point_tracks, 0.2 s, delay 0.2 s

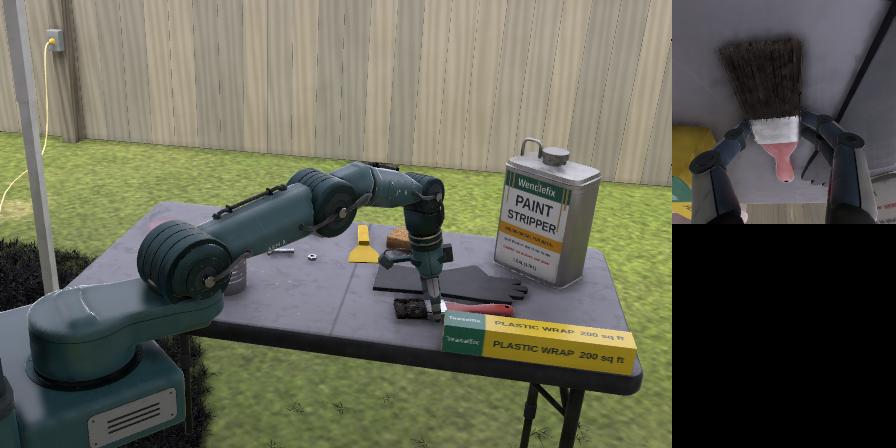R 182 147 1370, 17 89 43, -1 -43 90, 49, tips 0 -40 122, 10 23 123, -10 24 123. Camera 696, 4 -91 -40
0: (425.7, 245.7, 1.319)
1: (435.6, 312.4, 1.339)
2: (430.8, 292.6, 1.402)
3: (0.000, -0.040, 0.122)
4: (0.010, 0.023, 0.123)
5: (-0.010, 0.024, 0.123)

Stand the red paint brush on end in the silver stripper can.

0: (425.7, 245.8, 1.319)
1: (434.9, 309.7, 1.347)
2: (431.4, 295.1, 1.394)
3: (0.000, -0.025, 0.121)
4: (0.010, 0.012, 0.120)
5: (-0.010, 0.012, 0.120)
